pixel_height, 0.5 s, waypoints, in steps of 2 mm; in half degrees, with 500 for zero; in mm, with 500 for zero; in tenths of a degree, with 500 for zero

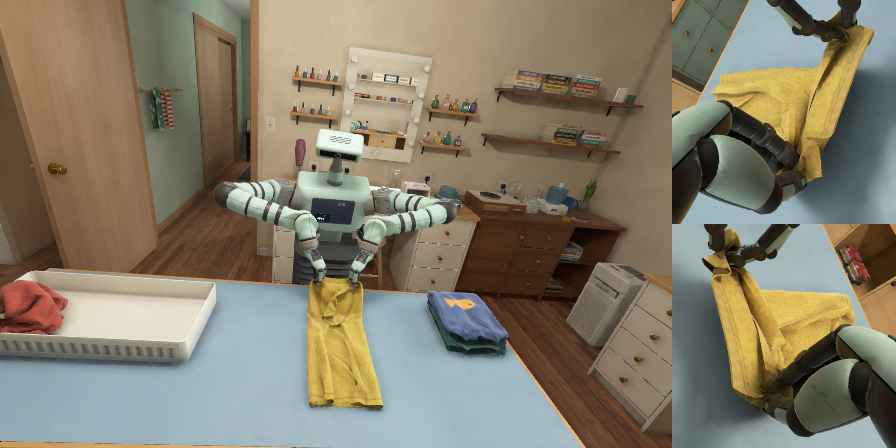R -1 611 878, -6 99 8, 60 10 -79, 0, tips 13 37 102, 16 48 105, 4 47 104. L 139 610 891, 4 99 9, 46 -10 88, 1, tips 14 -36 102, 18 -49 105, 4 -50 105. Base. Camera 1514, 5 41 91, 99 -11 0

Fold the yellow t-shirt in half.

R316280467511517507501t502515493i501486495m500496498 L358281468512482494499t501486494i499513495m500506497
